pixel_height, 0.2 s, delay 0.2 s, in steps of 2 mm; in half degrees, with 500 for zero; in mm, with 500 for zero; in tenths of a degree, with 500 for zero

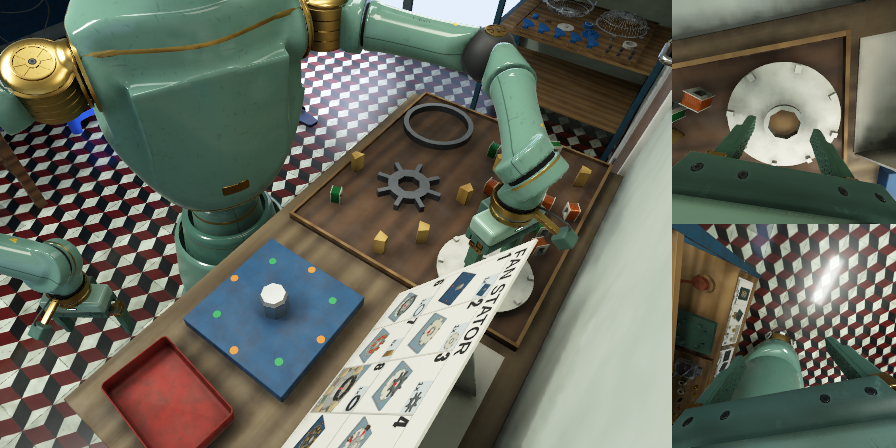R -468 827 445, 0 100 0, -100 0 2, 110. L 268 617 460, 0 100 0, -86 -1 -50, 76. Base. Camera 1491, 1 75 66, 100 -1 0

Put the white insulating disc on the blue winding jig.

R098325332 L486263431 B500500500
